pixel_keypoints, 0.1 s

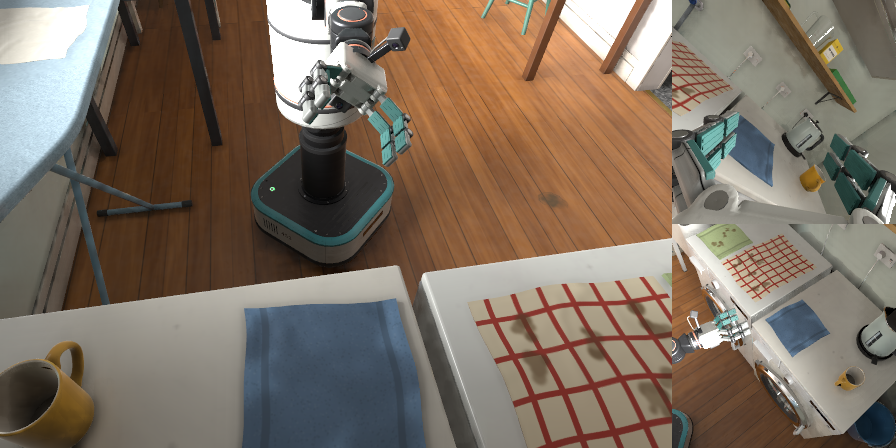R 30 -117 577, 2 78 -63, -82 -35 -46, 120. Camera 1424, 2 -63 -78

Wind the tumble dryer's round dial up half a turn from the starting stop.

R479312509523429533450353492
